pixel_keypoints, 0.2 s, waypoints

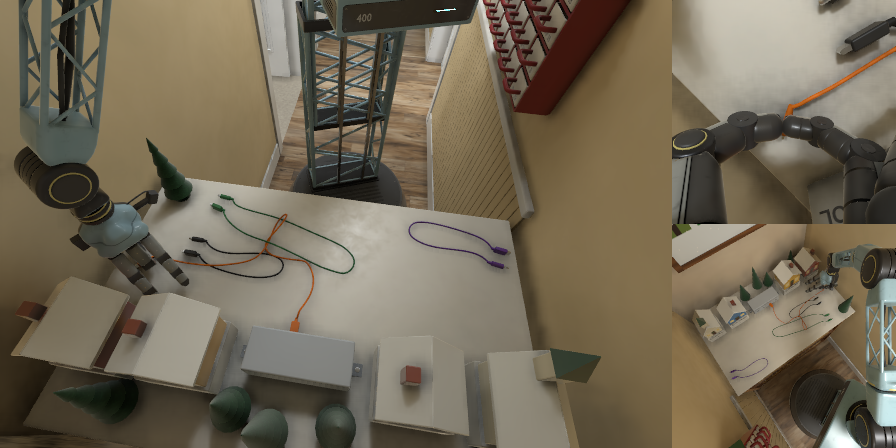R -442 75 722, -2 55 84, 72 59 -36, 0, tips 0 -13 158, 30 122 159, 0 8 160, -30 122 159. Base. Camera 676, 2 -54 -84

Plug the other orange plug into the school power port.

R279506498306542500311553497t500500499i500499501m500499500r500501499 B500500500
